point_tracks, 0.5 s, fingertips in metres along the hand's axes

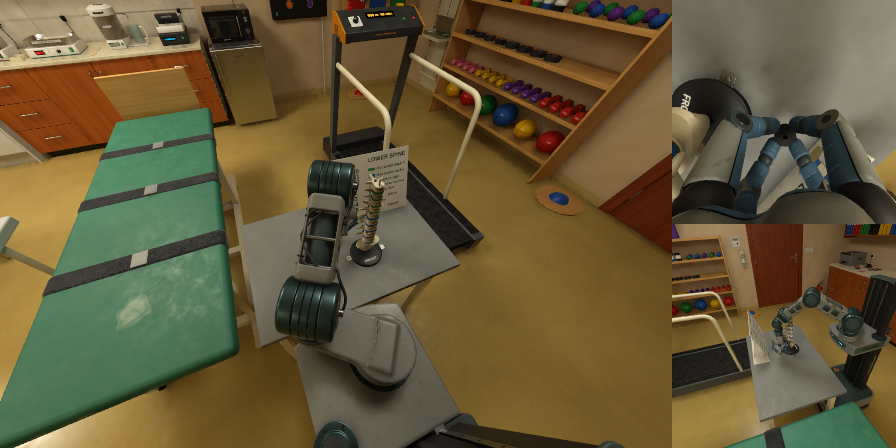R 30 20 982, 0 62 78, -11 -78 62, 24, tips 0 -21 157, 22 0 157, 0 22 157, -20 0 157. Base. Head -22 52. Camera 852, 0 -62 -78
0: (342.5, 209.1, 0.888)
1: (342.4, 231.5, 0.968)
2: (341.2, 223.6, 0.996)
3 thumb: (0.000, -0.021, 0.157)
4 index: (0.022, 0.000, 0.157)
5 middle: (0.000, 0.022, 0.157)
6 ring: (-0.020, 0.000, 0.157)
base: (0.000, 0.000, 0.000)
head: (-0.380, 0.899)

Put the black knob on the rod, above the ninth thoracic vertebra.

0: (338.2, 202.1, 0.859)
1: (338.3, 224.4, 0.944)
2: (337.5, 219.1, 0.962)
3 thumb: (0.000, -0.010, 0.152)
4 index: (0.005, 0.000, 0.148)
5 middle: (0.000, 0.005, 0.148)
6 ring: (-0.003, 0.000, 0.148)
